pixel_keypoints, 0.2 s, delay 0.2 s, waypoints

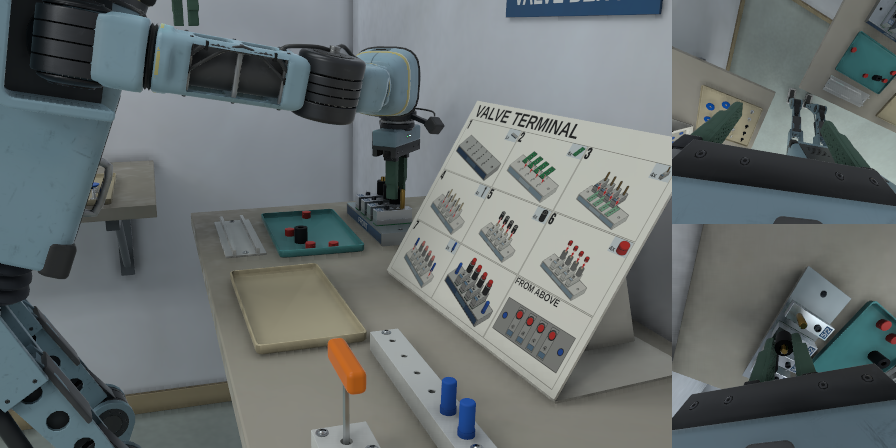R 114 -63 1307, 0 96 28, -50 24 -83, 23. L -312 -424 1430, 1 96 28, 44 25 -86, 110. Base. Camera 381, -1 -96 -28

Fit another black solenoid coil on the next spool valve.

R560356501564446503553455498 L346121500 B500500500
